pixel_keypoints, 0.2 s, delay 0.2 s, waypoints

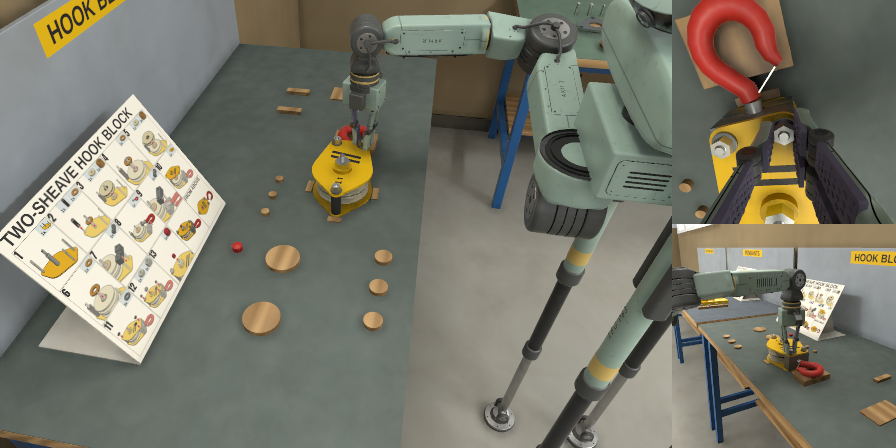R 62 -203 1204, 0 73 68, 91 29 -31, 18. Base. Camera 1603, 0 -73 -68

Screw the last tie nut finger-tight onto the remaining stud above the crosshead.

R527302501516368502535375499 B500500500
